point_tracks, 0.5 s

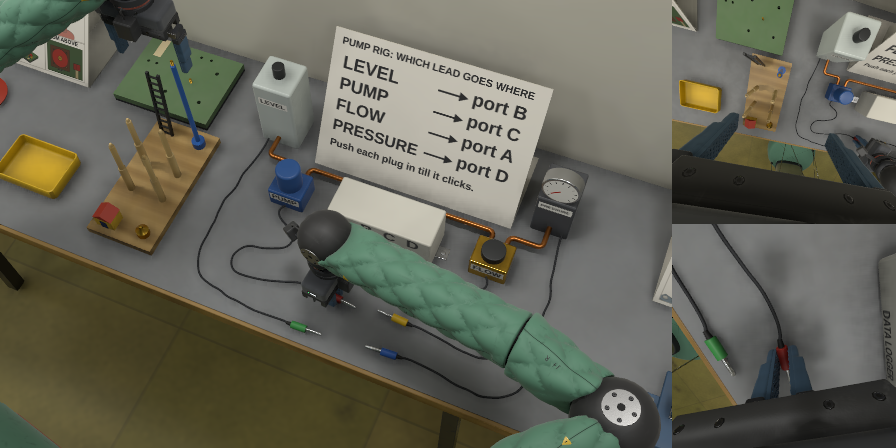R -4 126 1540, 6 50 86, 51 -76 41, 13. L -297 -277 1409, 6 51 86, 92 32 -25, 110. Camera 1411, -6 -50 -86
0: (328.1, 262.5, 1.437)
1: (328.0, 301.1, 1.534)
2: (337.4, 286.6, 1.547)
10: (133.4, -0.8, 1.306)
11: (187.5, 63.8, 1.393)
12: (118.5, 42.4, 1.425)

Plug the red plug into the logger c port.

0: (362.2, 239.5, 1.421)
1: (363.2, 277.7, 1.519)
2: (365.9, 267.8, 1.529)
10: (133.2, -0.7, 1.305)
11: (187.3, 63.8, 1.393)
12: (118.3, 42.4, 1.425)
